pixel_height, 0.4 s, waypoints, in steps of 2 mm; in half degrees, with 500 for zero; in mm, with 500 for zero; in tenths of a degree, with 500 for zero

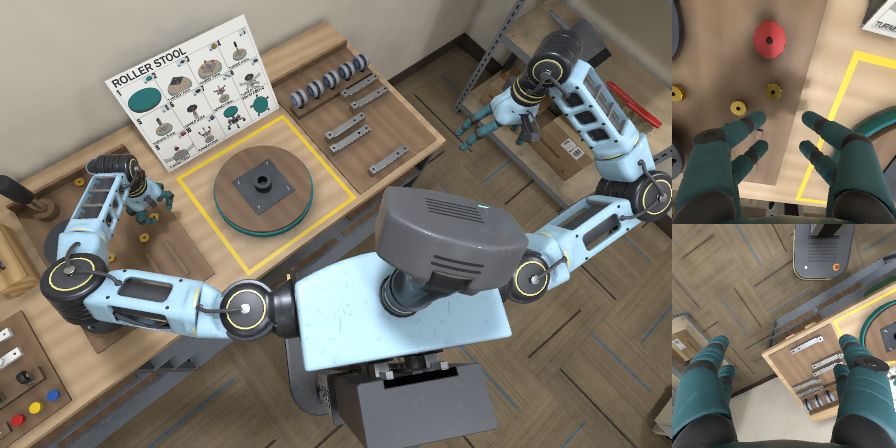R 398 669 469, 0 100 0, -99 0 -16, 112, tips 19 -66 131, 19 66 131, -19 66 131, -19 -66 131. L -404 980 397, 1 100 0, 64 -1 77, 36, tips 19 26 131, 19 -26 131, -19 -26 131, -19 26 131. Base. Camera 1861, 8 93 35, 100 -9 0

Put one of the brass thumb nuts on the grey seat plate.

R490135596 L158220403500493501501t500500501i500500500m500500500r500501500 B500500500
